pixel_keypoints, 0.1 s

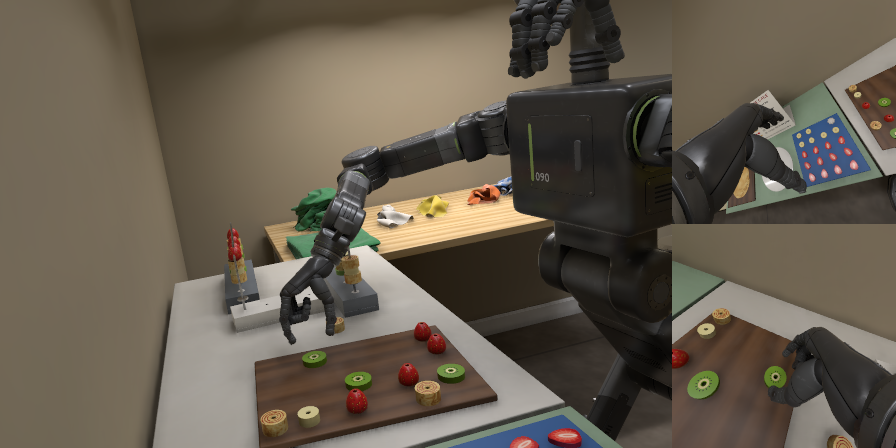R -47 196 979, 20 97 -14, -97 18 -17, 35, tips 15 12 124, 15 81 126, 6 44 74, -10 40 66, -22 39 60. L 229 -164 535, 13 96 23, 92 -21 33, 96, tips 15 12 123, 21 -106 124, 4 -106 125, -13 -107 122, -28 -104 102. Base. Camera 480, -13 -96 -23

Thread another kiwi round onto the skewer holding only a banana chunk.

R462574503488667503461676504t500500500i500500500m500500500r500500500l500500500 B500500500
